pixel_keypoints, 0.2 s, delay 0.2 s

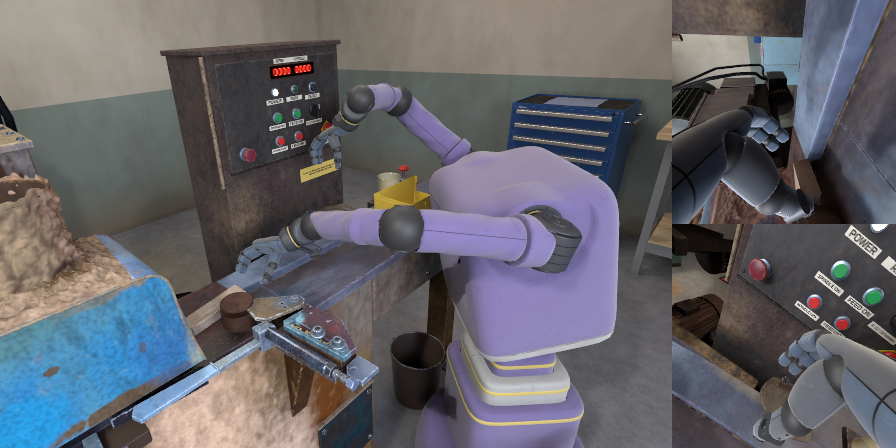R -24 -176 1182, -4 94 33, -72 -26 64, 66, tips 17 -1 106, 26 81 107, 7 81 107. L -210 126 1057, -49 85 -21, 79 33 -52, 65, tips 17 0 105, 26 -80 106, 7 -80 106. Camera 1496, -5 -91 -42

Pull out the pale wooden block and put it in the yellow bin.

R492341500502410497479403502 L440515498t500499500i500500500m500500500
